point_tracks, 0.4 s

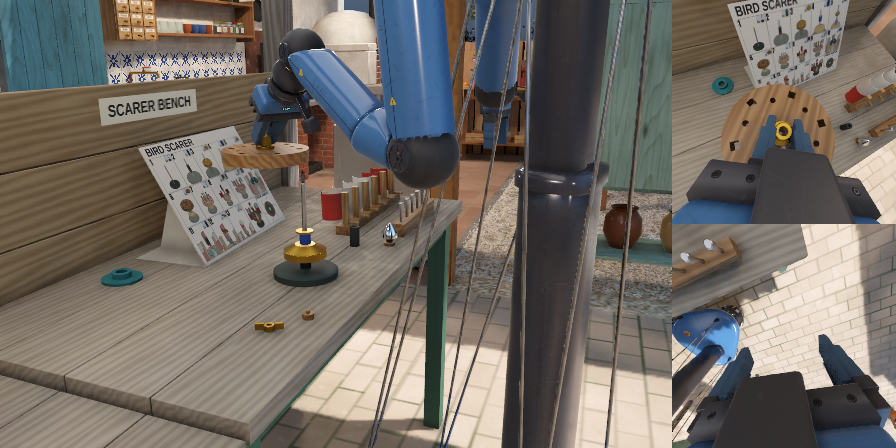R 457 -235 1744, 2 96 27, 56 -24 79, 94. L -140 -173 1190, -37 52 77, 84 -16 52, 23. Base. Camera 464, -2 -96 -27
0: (496.7, 98.6, 1.711)
1: (487.2, 143.8, 1.699)
2: (501.2, 138.7, 1.789)
10: (282.4, 92.4, 1.098)
11: (273.5, 133.6, 1.201)
12: (253.5, 135.5, 1.178)
base: (0.000, 0.000, 0.000)

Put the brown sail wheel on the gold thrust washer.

0: (496.8, 98.6, 1.711)
1: (487.3, 143.8, 1.699)
2: (501.3, 138.7, 1.789)
10: (310.2, 93.5, 1.126)
11: (300.4, 133.8, 1.229)
12: (286.5, 134.9, 1.216)
